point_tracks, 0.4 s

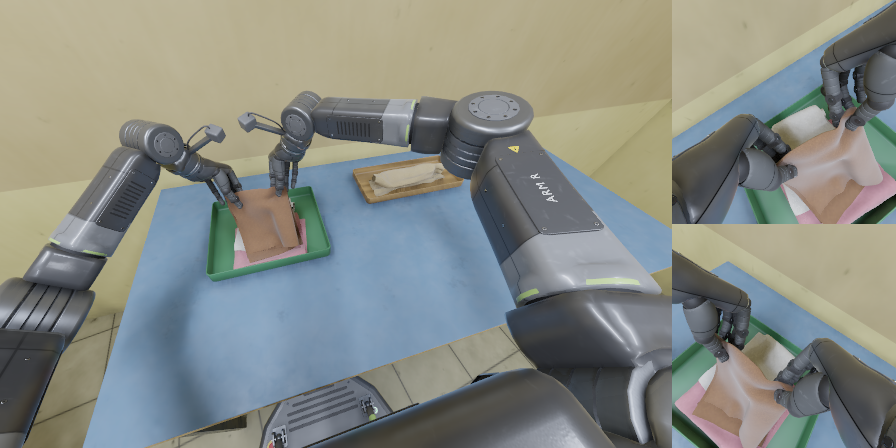R -155 -89 603, -18 87 46, -44 -49 75, 1, tips 13 38 124, 21 52 126, 4 56 125, -12 52 120, -28 49 109. L -253 -60 598, 33 76 55, 7 56 -82, 1, tips 16 -36 126, 22 -53 126, 4 -51 127, -13 -48 122, -28 -49 109. Base. Camera 556, 2 -65 -76
0: (279.0, 142.1, 0.547)
1: (276.9, 190.7, 0.596)
2: (275.0, 187.7, 0.611)
3: (0.013, 0.038, 0.124)
4: (0.021, 0.052, 0.126)
5: (0.004, 0.056, 0.125)
6: (-0.012, 0.052, 0.120)
7: (-0.028, 0.049, 0.109)
10: (208.8, 157.6, 0.532)
11: (236.9, 202.0, 0.589)
12: (239.1, 198.1, 0.607)
13: (0.016, -0.036, 0.126)
14: (0.022, -0.053, 0.126)
15: (0.004, -0.051, 0.127)
16: (-0.013, -0.048, 0.122)
17: (-0.028, -0.049, 0.109)
base: (0.000, 0.000, 0.000)

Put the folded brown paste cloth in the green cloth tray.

0: (279.8, 144.8, 0.585)
1: (277.6, 191.1, 0.625)
2: (275.9, 188.7, 0.641)
3: (0.018, 0.059, 0.116)
4: (0.020, 0.036, 0.120)
5: (0.005, 0.051, 0.123)
6: (-0.012, 0.053, 0.121)
7: (-0.028, 0.050, 0.109)
10: (213.1, 159.5, 0.566)
11: (238.8, 202.1, 0.618)
12: (240.9, 199.0, 0.635)
13: (0.018, -0.062, 0.116)
14: (0.020, -0.039, 0.120)
15: (0.005, -0.042, 0.123)
16: (-0.012, -0.047, 0.122)
17: (-0.027, -0.049, 0.109)
